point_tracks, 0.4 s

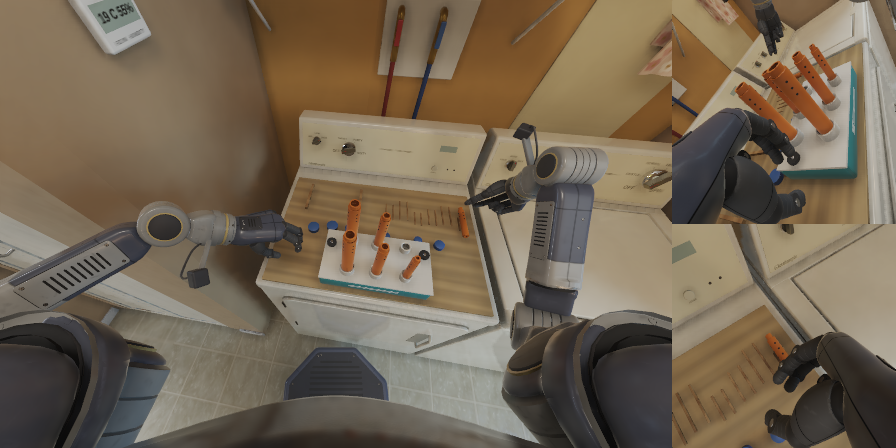R 378 -62 613, -51 28 81, 83 -8 55, 26, tips 15 26 124, 23 68 125, 6 67 125, -10 41 66, -22 39 59. L -117 60 524, 26 48 84, -90 42 4, 35, tips 15 -22 125, 24 -72 126, 7 -72 126, -10 -40 66, -21 -39 60. Base. Head 0 55. Camera 1565, 0 -57 -82
0: (525.8, 181.5, 0.516)
1: (468.9, 200.7, 0.601)
2: (477.1, 200.3, 0.626)
3: (0.015, 0.026, 0.124)
4: (0.023, 0.068, 0.125)
5: (0.006, 0.067, 0.125)
6: (-0.010, 0.041, 0.066)
7: (-0.022, 0.039, 0.059)
10: (256.9, 224.6, 0.423)
11: (274.6, 253.7, 0.525)
12: (295.7, 243.8, 0.523)
13: (0.015, -0.022, 0.125)
14: (0.024, -0.072, 0.126)
15: (0.007, -0.072, 0.126)
16: (-0.010, -0.040, 0.066)
17: (-0.021, -0.039, 0.060)
base: (0.000, 0.000, 0.000)
head: (0.000, 0.959)

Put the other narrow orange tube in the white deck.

0: (499.3, 179.1, 0.604)
1: (463.3, 203.5, 0.704)
2: (476.9, 205.1, 0.709)
4: (0.023, 0.067, 0.125)
6: (-0.010, 0.041, 0.065)
7: (-0.021, 0.039, 0.059)
10: (256.8, 224.6, 0.423)
11: (274.5, 253.7, 0.525)
12: (295.8, 243.7, 0.523)
13: (0.014, -0.021, 0.125)
14: (0.024, -0.072, 0.125)
17: (-0.021, -0.039, 0.059)
head: (-0.002, 0.959)
